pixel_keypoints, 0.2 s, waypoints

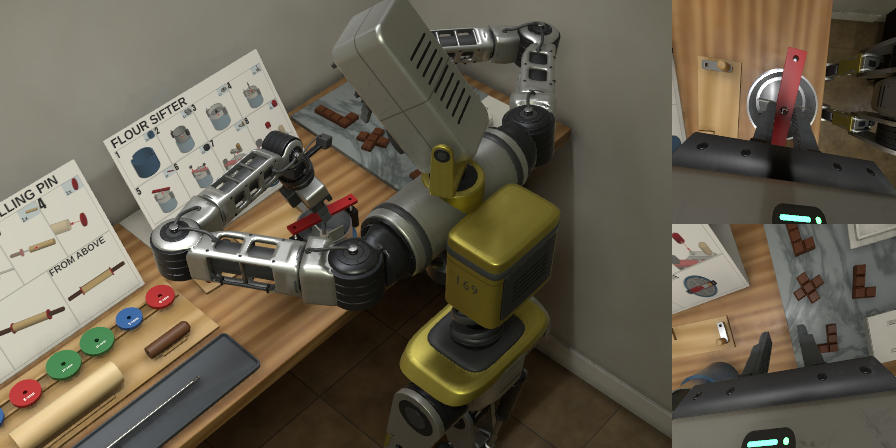R 81 -243 2050, -17 49 86, 76 -49 43, 36. L -31 -26 1883, 32 52 79, 56 56 -60, 23. Base. Camera 1475, -6 -70 -71

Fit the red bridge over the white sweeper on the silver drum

R548281500527340500546323500 L464434503487487507482479499 B500500500
